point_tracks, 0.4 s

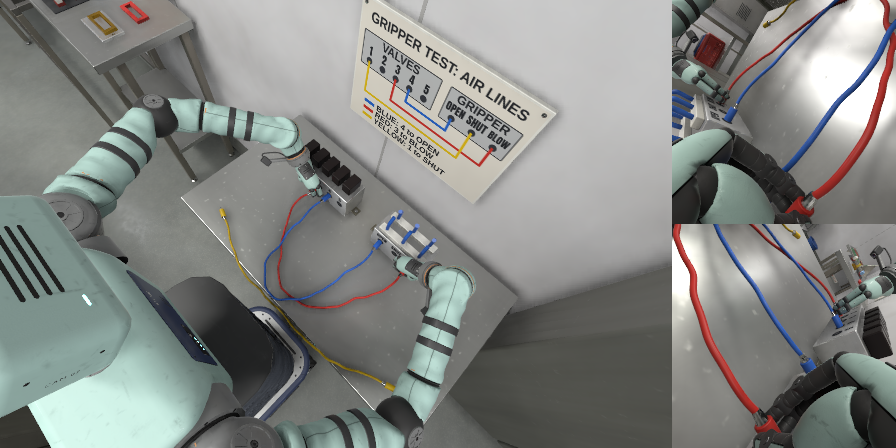R 183 127 862, 10 26 96, -76 -60 24, 8, tips 15 28 104, 18 49 106, 4 48 105. L -69 -96 951, 7 33 94, -62 -72 30, 8, tips 12 -26 104, 18 -46 106, 5 -47 105. Base. Camera 882, 5 -42 -91
0: (408.2, 263.6, 0.747)
1: (406.9, 273.3, 0.859)
2: (398.5, 266.7, 0.866)
3: (0.015, 0.028, 0.104)
4: (0.018, 0.049, 0.106)
5: (0.004, 0.048, 0.105)
10: (305.3, 171.4, 0.837)
11: (308.9, 187.4, 0.955)
12: (314.6, 194.0, 0.946)
13: (0.012, -0.026, 0.104)
14: (0.018, -0.046, 0.106)
15: (0.005, -0.047, 0.105)
base: (0.000, 0.000, 0.000)

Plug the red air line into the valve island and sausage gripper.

0: (409.4, 262.9, 0.749)
1: (406.9, 271.6, 0.861)
2: (400.9, 266.9, 0.866)
3: (0.016, 0.061, 0.087)
4: (0.016, 0.026, 0.094)
5: (0.004, 0.035, 0.098)
10: (305.7, 171.3, 0.838)
11: (310.0, 188.3, 0.954)
12: (314.0, 193.0, 0.948)
13: (0.018, -0.059, 0.087)
14: (0.016, -0.022, 0.092)
15: (0.004, -0.036, 0.100)
